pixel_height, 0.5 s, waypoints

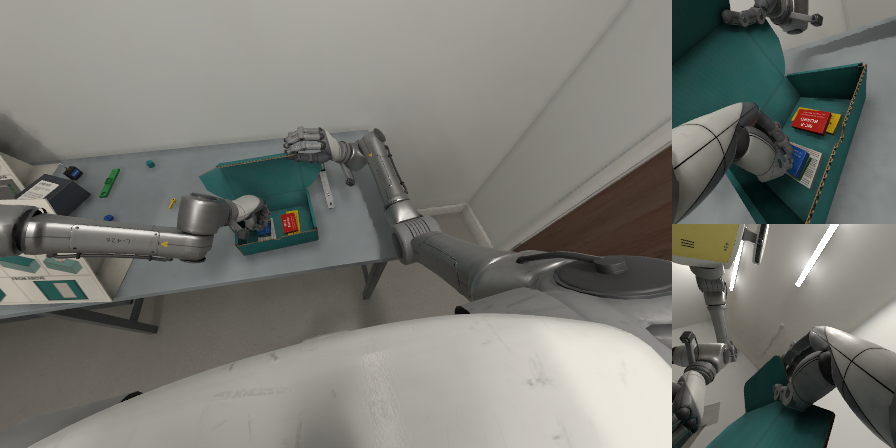R -119 415 483, -97 0 -23, 7 -95 -31, 21, tips 16 36 132, 24 73 135, 6 73 135, -11 70 131. L -229 599 372, 0 100 1, -37 1 -93, 0, tips 18 -45 132, 24 -58 134, 6 -62 134, -11 -65 131. Base. Head -13 58. Camera 649, 0 85 53, 100 0 0

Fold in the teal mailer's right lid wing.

R291155228534489499507t499494501i501500500m500501501r500503500 L261226042499500500510t499507502i500494502m500497502 B500500500
